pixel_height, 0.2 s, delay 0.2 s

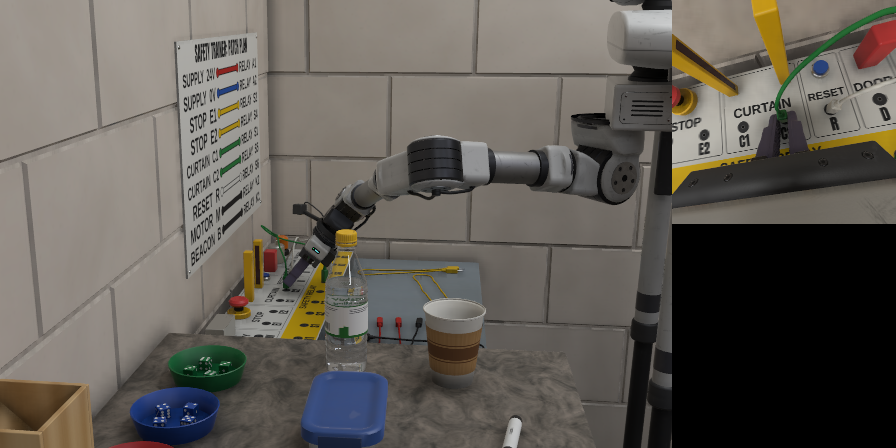R -102 574 1755, -62 78 9, 14 0 99, 12. Base. Camera 641, 0 25 97, 100 0 0

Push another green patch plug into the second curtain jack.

R290284051500500499488 B500500500
